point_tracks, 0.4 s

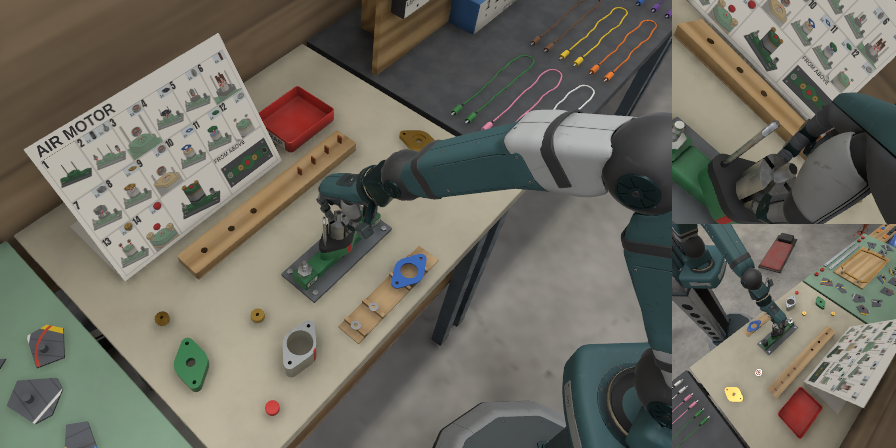R 5 -9 1048, -2 56 83, -76 -55 35, 21, tips 16 21 124, 16 70 126, 6 45 63. Base. Camera 964, 0 -58 -82
0: (339.2, 177.2, 0.949)
1: (346.3, 224.3, 1.041)
2: (329.1, 212.1, 1.056)
3: (0.016, 0.021, 0.124)
4: (0.016, 0.070, 0.126)
5: (0.006, 0.045, 0.063)
base: (0.000, 0.000, 0.000)

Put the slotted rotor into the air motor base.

0: (334.6, 187.2, 0.946)
1: (343.7, 223.1, 1.050)
2: (331.4, 217.2, 1.056)
3: (0.016, 0.035, 0.121)
4: (0.017, 0.056, 0.122)
5: (0.006, 0.044, 0.063)
